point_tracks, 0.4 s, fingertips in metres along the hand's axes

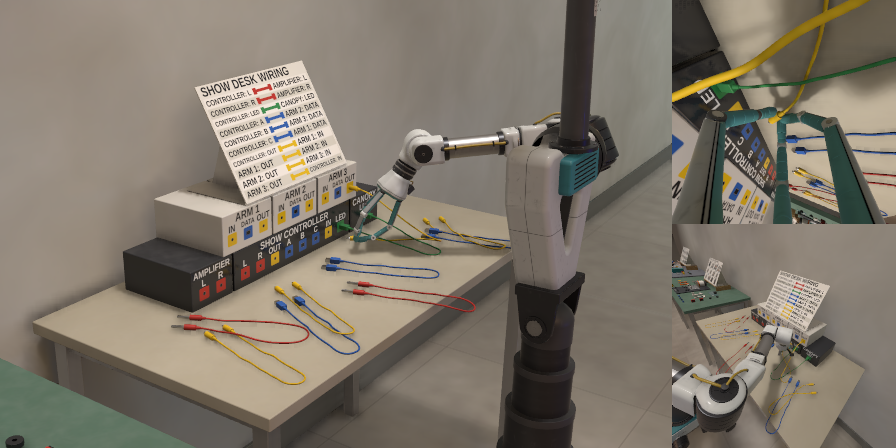R 63 39 2480, -52 82 23, 31 43 -84, 7, tips 0 -19 197, -3 1 197, -9 0 200. Base. Camera 940, 1 -94 -35
0: (383.3, 200.1, 2.452)
1: (357.4, 235.5, 2.491)
2: (360.8, 240.1, 2.468)
3 thumb: (0.000, -0.019, 0.197)
4 index: (-0.003, 0.001, 0.197)
5 middle: (-0.009, 0.000, 0.200)
base: (0.000, 0.000, 0.000)

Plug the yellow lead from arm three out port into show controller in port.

0: (381.2, 202.1, 2.425)
1: (356.4, 233.1, 2.492)
2: (356.3, 240.8, 2.453)
3 thumb: (0.000, -0.002, 0.192)
4 index: (-0.023, -0.013, 0.186)
5 middle: (0.022, -0.013, 0.184)
